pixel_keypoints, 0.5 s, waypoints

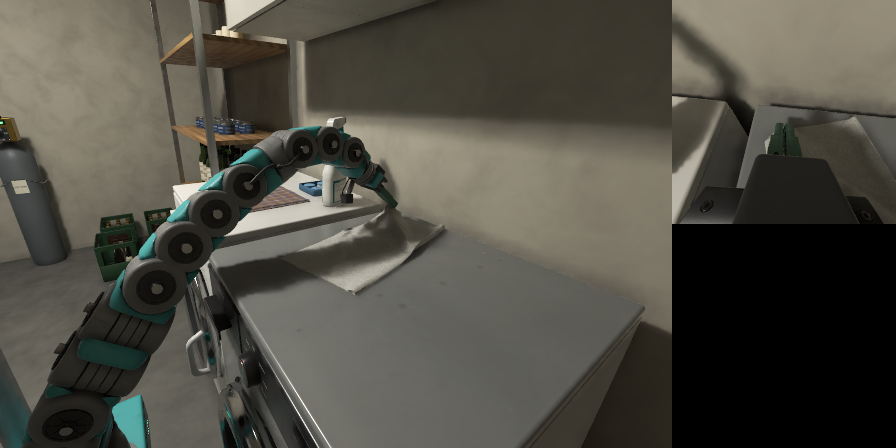R 159 -61 868, 61 47 64, 57 31 -76, 2. Camera 1155, 2 -93 -37

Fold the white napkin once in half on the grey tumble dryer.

R534435496552467499556469508
